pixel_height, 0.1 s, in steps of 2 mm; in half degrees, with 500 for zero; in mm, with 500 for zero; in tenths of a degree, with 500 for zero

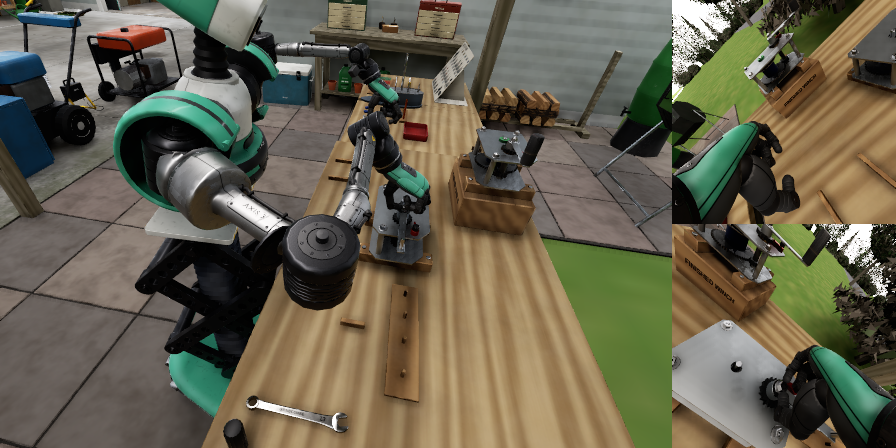R 182 455 627, 0 100 0, 100 0 -10, 5, tips 15 33 107, 19 61 108, 6 44 75, -10 42 67, -21 41 60. L 176 424 1074, 0 100 0, -93 0 36, 21, tips 17 -22 107, 17 -72 108, 6 -44 74, -10 -40 66, -22 -39 59. Base. Camera 1447, 3 62 78, 100 -5 0

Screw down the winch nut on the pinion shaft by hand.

R404211496500500500499t503498500i499502500m500500500r500500499l500500500 L382123512500500500499t500500500i500501500m500500500r500500500l500500499 B500500500
